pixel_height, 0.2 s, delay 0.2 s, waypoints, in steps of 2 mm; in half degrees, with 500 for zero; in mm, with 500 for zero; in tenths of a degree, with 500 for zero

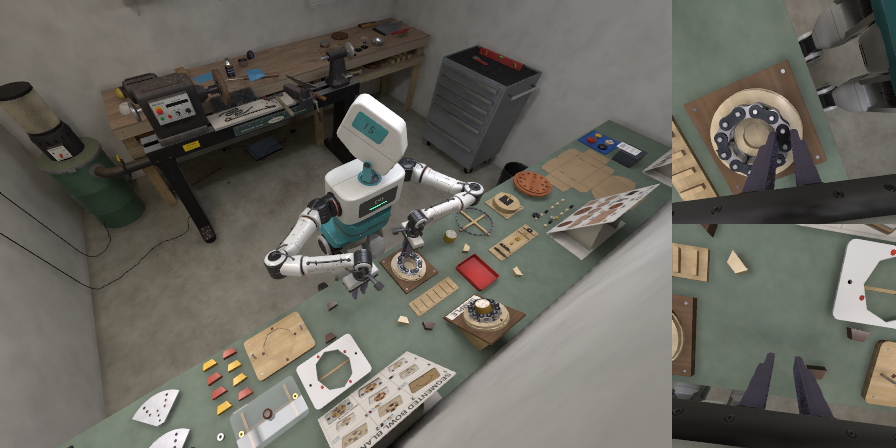R 80 1085 488, 0 100 0, -84 0 -55, 30. L 321 1168 731, 0 100 0, -32 0 95, 20. Base. Camera 2095, -1 79 61, 100 1 0

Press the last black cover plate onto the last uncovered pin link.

R358292505500501501500 L405252464500500501480 B500500500
